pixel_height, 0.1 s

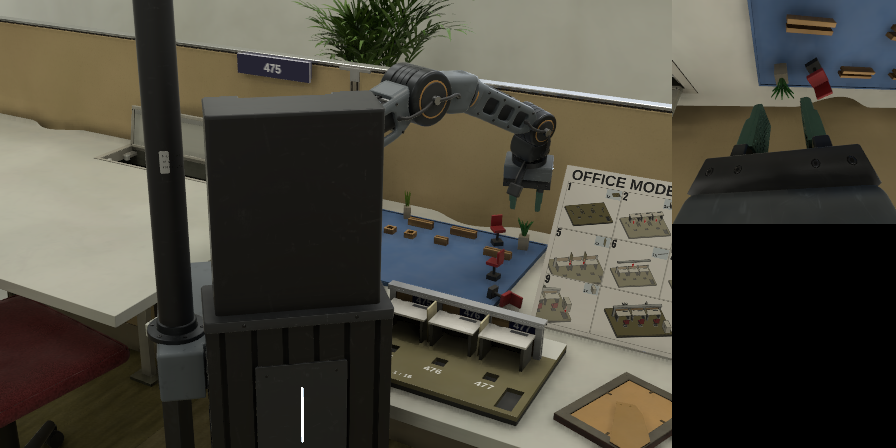R 400 688 1758, 7 97 25, -96 0 26, 40. Base. Camera 812, 0 39 92, 100 0 0

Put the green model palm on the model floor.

R526207103502505499500 B500500500
